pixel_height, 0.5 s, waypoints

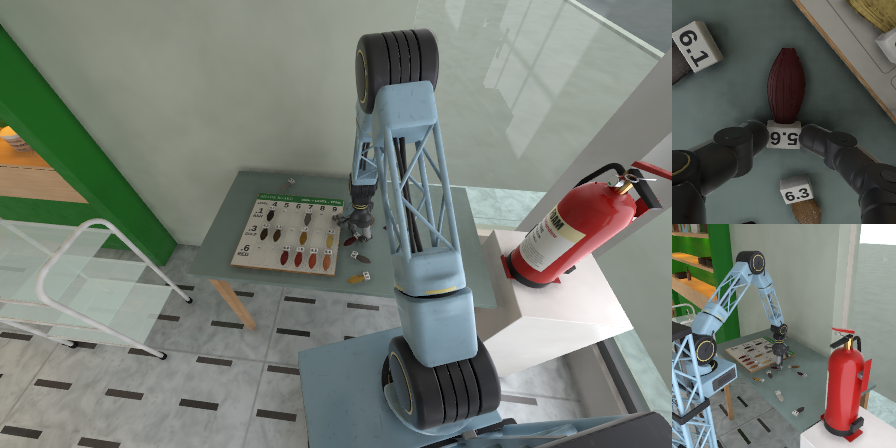R 87 893 659, 1 100 0, -59 0 81, 23, tips 0 -24 175, 30 121 161, 0 22 178, -30 121 160. Camera 916, 0 78 62, 100 0 0

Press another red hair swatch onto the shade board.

R353229057500496500484t500514495i500485510m500479492r500485510
